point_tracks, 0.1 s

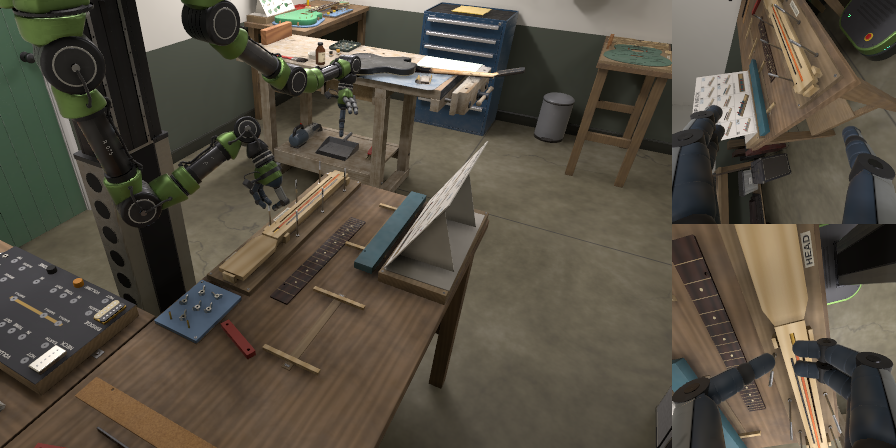R -192 -46 1418, -1 82 58, -79 -36 49, 17, tips 0 -17 129, 12 17 131, -12 17 131. L 43 -391 1856, 6 91 -40, -29 40 87, 126, tips 0 75 145, 12 -74 147, -12 -74 147. Base. Camera 1787, 2 -82 -57
0: (267.2, 171.6, 1.349)
1: (274.5, 209.6, 1.409)
2: (265.4, 205.2, 1.427)
3: (0.000, -0.017, 0.129)
4: (0.012, 0.017, 0.131)
5: (-0.012, 0.017, 0.131)
10: (344.0, 96.4, 1.904)
11: (340.4, 132.2, 1.920)
12: (352.0, 110.1, 1.793)
13: (0.000, 0.075, 0.145)
14: (0.012, -0.074, 0.147)
15: (-0.012, -0.074, 0.147)
base: (0.000, 0.000, 0.000)

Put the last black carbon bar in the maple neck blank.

0: (254.1, 181.6, 1.301)
1: (261.5, 221.0, 1.359)
2: (253.0, 215.8, 1.379)
10: (344.0, 96.4, 1.904)
11: (340.4, 132.2, 1.920)
12: (352.1, 110.1, 1.793)
